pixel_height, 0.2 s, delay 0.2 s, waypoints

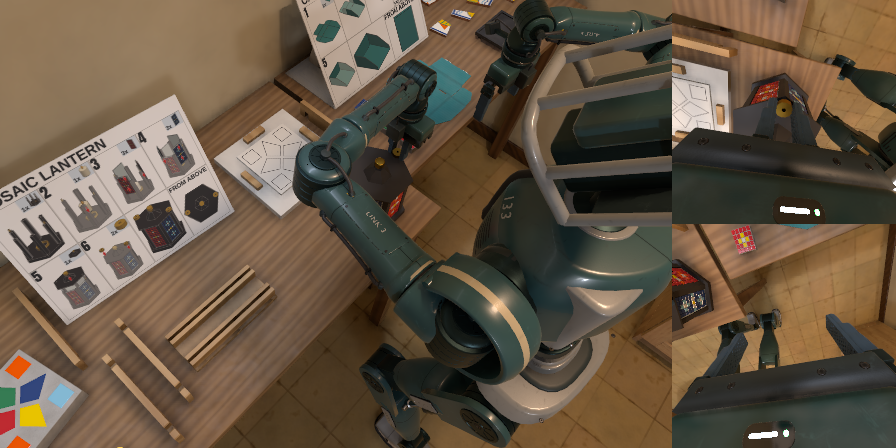R 400 806 804, 0 100 0, 74 0 67, 110. L 191 887 721, 0 100 0, 74 0 -67, 21. Base. Camera 1039, 5 86 51, 100 -6 0

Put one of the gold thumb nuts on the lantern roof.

R495101233 L397150153500574500494 B500500500
